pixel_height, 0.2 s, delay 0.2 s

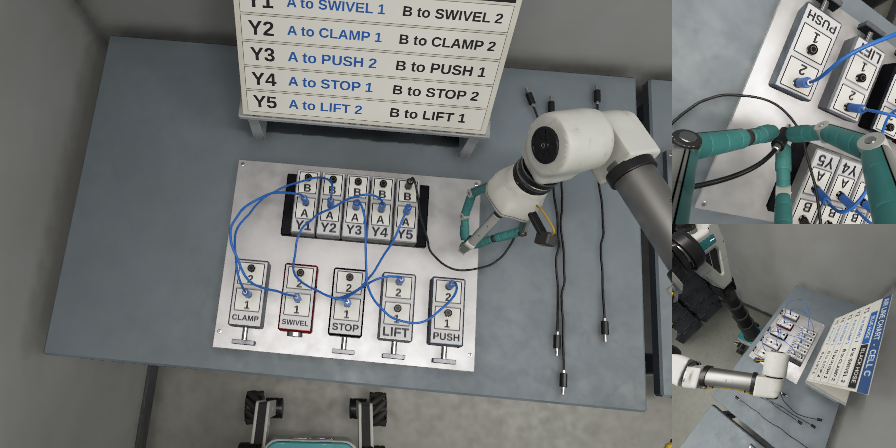R 217 969 214, -24 94 -23, -96 -20 20, 7, tips 0 -12 198, 7 4 198, -9 4 198. Base. Camera 1083, -1 97 24, 100 1 0

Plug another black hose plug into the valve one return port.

R457208151526500480493t500511496i493492497m508491496 B500500500
